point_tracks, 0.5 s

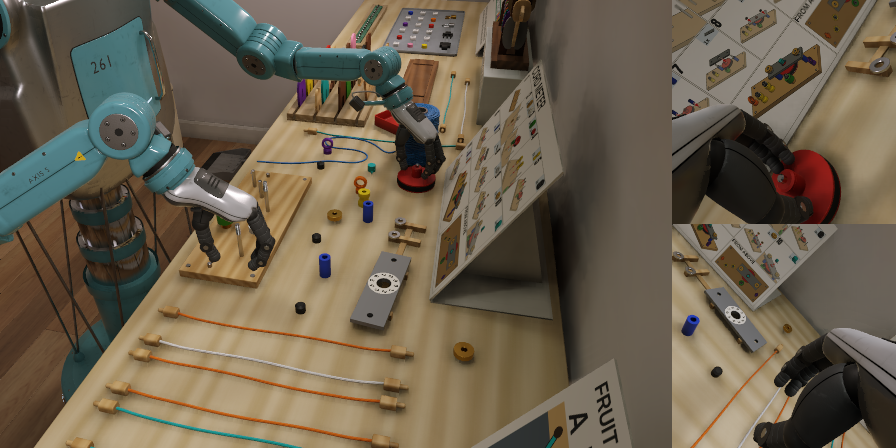R -138 42 761, 0 81 59, 99 7 -10, 41, tips 15 19 124, 21 75 125, 4 75 125. L 167 -118 1181, 1 81 59, -81 -34 47, 37, tips 15 -21 124, 21 -73 126, 4 -73 125. Base. Camera 643, -1 -81 -59
0: (222.7, 178.2, 0.691)
1: (211.8, 252.2, 0.764)
2: (255.5, 255.3, 0.758)
3: (0.015, 0.019, 0.124)
4: (0.021, 0.075, 0.125)
5: (0.004, 0.075, 0.125)
10: (419.0, 114.7, 1.111)
11: (402.5, 163.3, 1.195)
12: (426.4, 171.1, 1.168)
13: (0.015, -0.021, 0.124)
14: (0.021, -0.073, 0.126)
15: (0.004, -0.073, 0.125)
base: (0.000, 0.000, 0.000)

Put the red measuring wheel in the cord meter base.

0: (222.8, 178.3, 0.691)
1: (212.0, 252.2, 0.764)
2: (255.4, 255.3, 0.758)
5: (0.005, 0.075, 0.125)
10: (419.0, 114.7, 1.111)
11: (405.2, 164.2, 1.192)
12: (423.6, 170.2, 1.171)
13: (0.015, -0.026, 0.124)
14: (0.021, -0.064, 0.126)
15: (0.004, -0.066, 0.125)
